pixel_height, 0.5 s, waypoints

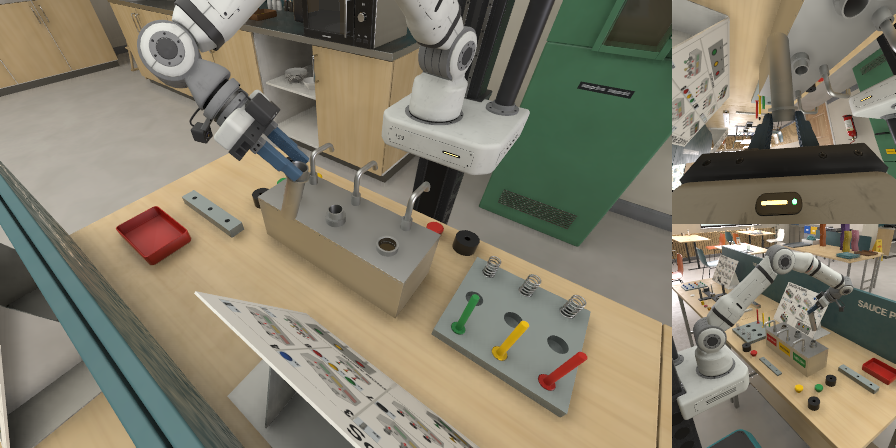R -70 277 424, 70 70 -14, 19 0 98, 31. Base. Camera 556, -1 70 72, 100 2 0

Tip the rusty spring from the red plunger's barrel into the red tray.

R238166252508503535469
